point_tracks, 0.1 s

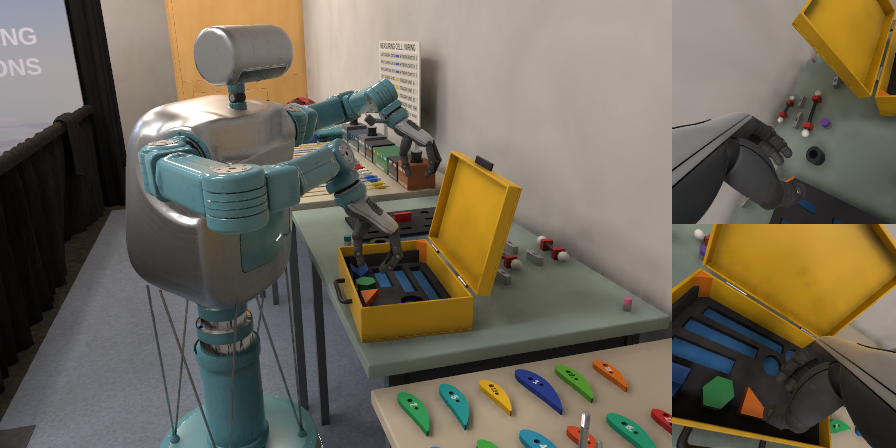R 74 77 1130, -12 93 35, 97 18 -16, 30, tips 15 24 124, 22 69 126, 4 69 125. L 216 -136 1481, 5 94 32, -92 -9 39, 36, tips 15 -21 124, 21 -72 125, 4 -72 125. Base. Camera 1347, -5 -94 -33
0: (380.9, 204.8, 1.088)
1: (359.9, 259.0, 1.134)
2: (384.4, 263.9, 1.126)
3: (0.015, 0.024, 0.124)
4: (0.022, 0.069, 0.126)
5: (0.004, 0.069, 0.125)
10: (417.3, 125.1, 1.442)
11: (406.9, 170.4, 1.492)
12: (427.7, 171.5, 1.471)
13: (0.015, -0.021, 0.124)
14: (0.021, -0.072, 0.125)
15: (0.004, -0.072, 0.125)
base: (0.000, 0.000, 0.000)

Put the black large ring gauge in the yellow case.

0: (381.2, 205.5, 1.094)
1: (357.0, 258.9, 1.140)
2: (388.1, 264.7, 1.131)
3: (0.015, 0.016, 0.124)
4: (0.021, 0.078, 0.125)
5: (0.004, 0.078, 0.125)
10: (417.3, 125.1, 1.442)
11: (406.9, 170.3, 1.492)
12: (427.8, 171.5, 1.471)
